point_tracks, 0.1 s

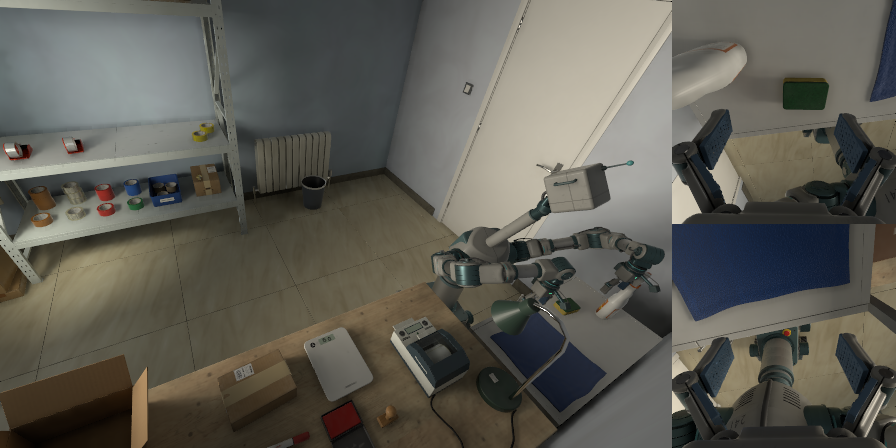R 791 329 1245, -10 77 63, -96 10 -27, 96. L 1186 285 1321, -10 77 63, -96 10 -27, 96. Base. Camera 1941, 9 -77 -63
0: (545.7, 285.0, 1.169)
1: (541.1, 301.6, 1.261)
2: (518.6, 306.5, 1.229)
10: (630.2, 270.3, 1.245)
11: (600.8, 291.3, 1.305)
12: (620.1, 287.0, 1.337)
base: (0.000, 0.000, 0.000)

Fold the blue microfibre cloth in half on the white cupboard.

0: (547.5, 289.5, 1.161)
1: (539.4, 307.1, 1.245)
2: (524.7, 310.6, 1.224)
10: (628.3, 273.4, 1.237)
11: (602.8, 294.0, 1.301)
12: (615.2, 290.7, 1.323)
